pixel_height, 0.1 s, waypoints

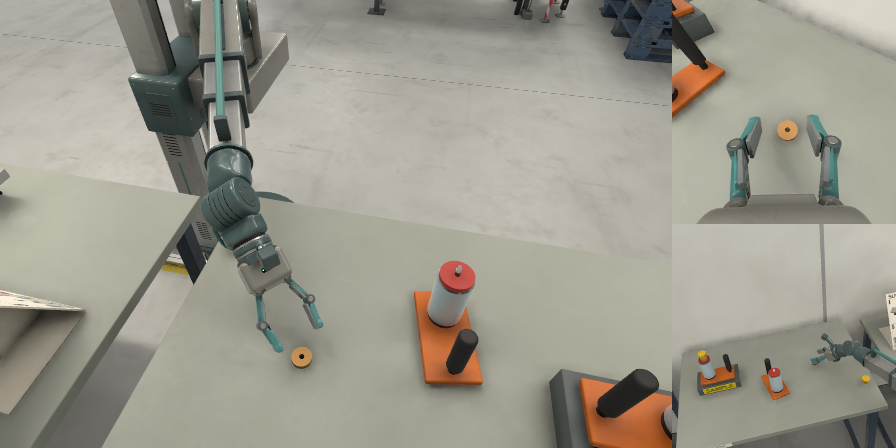R -64 584 312, 47 56 -69, -83 1 -56, 58. Camera 644, 0 73 68, 100 0 0

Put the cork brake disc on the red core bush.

R293332060500500500500
